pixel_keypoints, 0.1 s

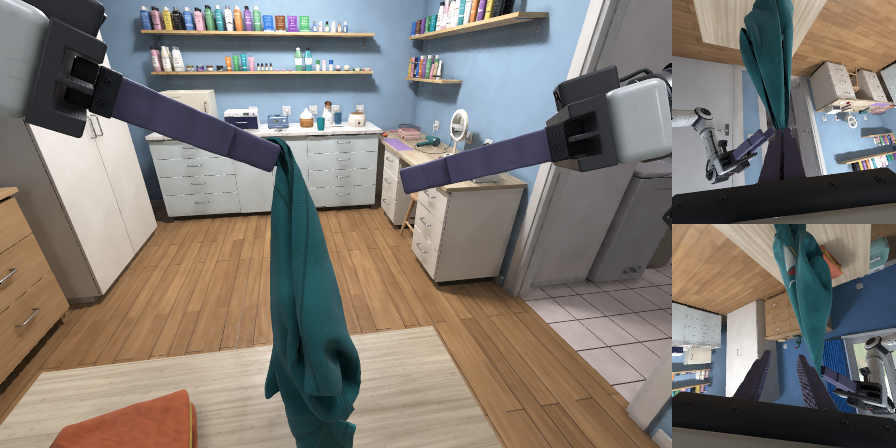R 89 -49 321, -85 17 50, -47 20 -86, 45. L -67 -62 272, 71 20 67, -58 -37 72, 2. Base. Head -8 27. Camera 1399, 0 -89 -45

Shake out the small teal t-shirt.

R742378492603436489591428484 L251287495417385503429395491 B500500500
